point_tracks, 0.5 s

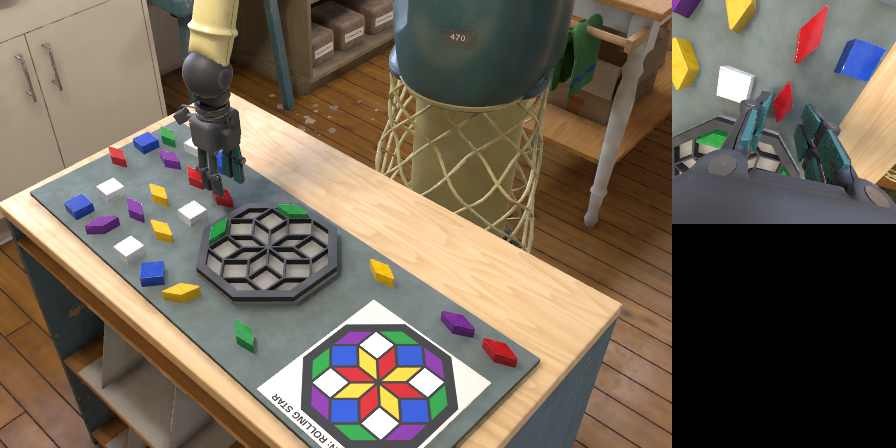R -220 -90 1490, 2 75 66, 66 -51 56, 42. Base. Camera 987, -1 -75 -66
0: (214.3, 124.9, 1.411)
1: (210.1, 184.2, 1.473)
2: (233.5, 169.2, 1.507)
base: (0.000, 0.000, 0.000)

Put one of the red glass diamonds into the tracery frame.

0: (211.2, 125.1, 1.415)
1: (206.6, 184.2, 1.476)
2: (229.9, 169.3, 1.511)
